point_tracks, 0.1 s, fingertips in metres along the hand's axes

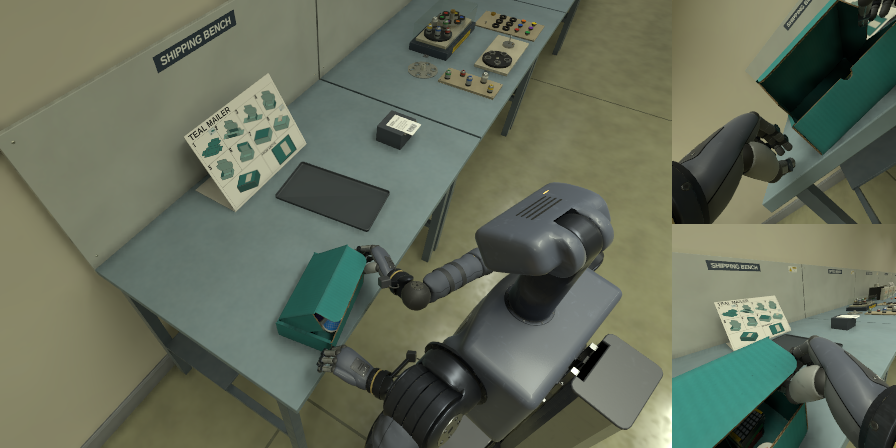R 48 106 1251, -76 16 63, 6 -95 30, 1, tips 16 41 123, 21 61 125, 4 53 125, -12 52 121, -27 54 109. L -13 352 1129, -57 30 76, 62 77 16, 10, tips 15 -34 125, 21 -59 125, 4 -59 125, -13 -60 122, -27 -62 109. Base. Camera 1152, -1 -63 -77
0: (387.4, 256.0, 1.175)
1: (351.9, 264.3, 1.248)
2: (352.2, 257.0, 1.254)
3 thumb: (0.016, 0.041, 0.123)
4 index: (0.021, 0.061, 0.125)
5 middle: (0.004, 0.053, 0.125)
6 ring: (-0.012, 0.052, 0.121)
7 little: (-0.027, 0.054, 0.109)
10: (358.9, 357.6, 1.038)
11: (333.6, 365.2, 1.131)
12: (326.3, 356.8, 1.127)
13 thumb: (0.015, -0.034, 0.125)
14 index: (0.021, -0.059, 0.125)
15 middle: (0.004, -0.059, 0.125)
16 ring: (-0.013, -0.060, 0.122)
17 little: (-0.027, -0.062, 0.109)
base: (0.000, 0.000, 0.000)

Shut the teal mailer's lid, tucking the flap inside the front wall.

0: (387.4, 256.2, 1.175)
1: (351.9, 264.2, 1.248)
2: (352.2, 257.3, 1.254)
3 thumb: (0.016, 0.042, 0.123)
4 index: (0.021, 0.058, 0.124)
10: (376.3, 348.0, 1.061)
11: (348.3, 355.3, 1.153)
12: (341.3, 346.9, 1.147)
15 middle: (0.004, -0.060, 0.125)
17 little: (-0.028, -0.062, 0.109)
